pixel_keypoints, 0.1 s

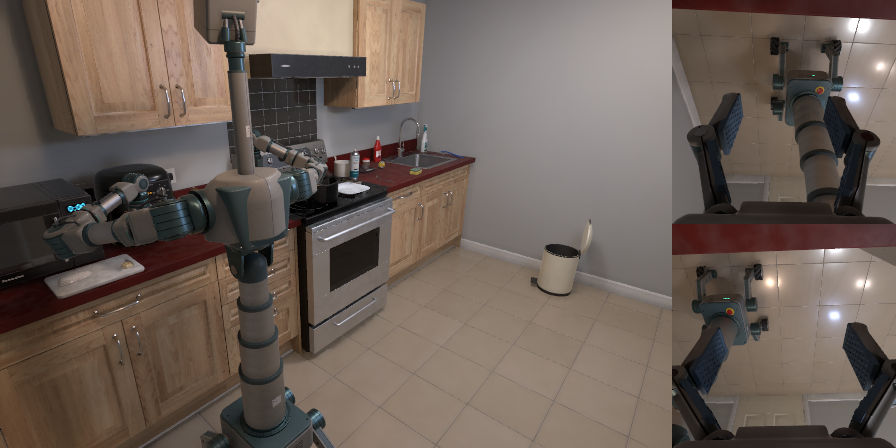R -371 -180 1822, 0 93 36, 67 -27 69, 96. L -709 58 1471, 1 93 36, 67 -27 69, 70. Base. Camera 1649, 0 -93 -36

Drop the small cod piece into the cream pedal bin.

R418403500 L305476500323516500299527500 B508528500
